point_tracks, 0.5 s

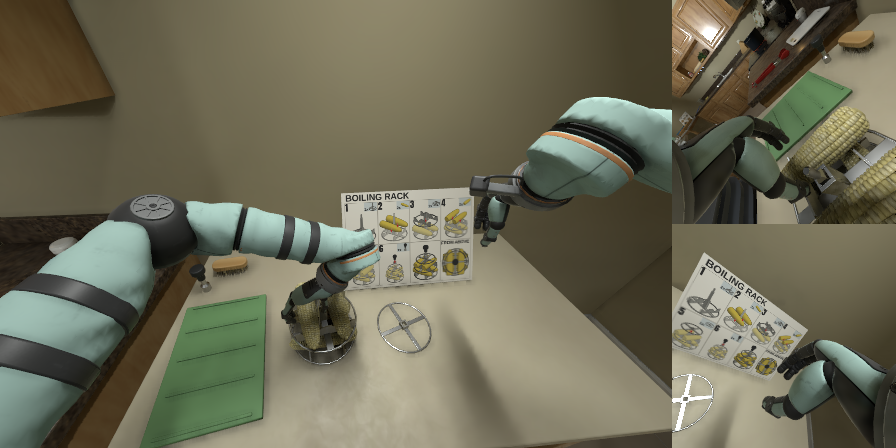R 258 14 391, 0 80 60, 34 -56 76, 35, tips 13 16 104, 18 63 105, 3 64 105. L -62 197 496, 0 80 60, 96 -17 22, 54, tips 12 -6 104, 20 -73 105, 5 -73 105. Base. Camera 1448, 0 -80 -59
0: (516.0, 165.5, 0.320)
1: (485.4, 240.9, 0.370)
2: (480.2, 222.3, 0.412)
3: (0.013, 0.016, 0.104)
4: (0.018, 0.063, 0.105)
5: (0.003, 0.064, 0.105)
10: (302.3, 276.5, 0.424)
11: (323.5, 307.8, 0.504)
12: (290.2, 316.4, 0.488)
13: (0.012, -0.006, 0.104)
14: (0.020, -0.073, 0.105)
15: (0.005, -0.073, 0.105)
base: (0.000, 0.000, 0.000)

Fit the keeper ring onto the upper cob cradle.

0: (464.7, 228.6, 0.399)
1: (440.4, 281.7, 0.454)
2: (448.9, 265.6, 0.488)
10: (258.2, 240.7, 0.363)
11: (289.4, 287.5, 0.434)
12: (252.5, 287.2, 0.435)
13: (0.012, -0.007, 0.104)
14: (0.020, -0.072, 0.105)
15: (0.005, -0.072, 0.105)
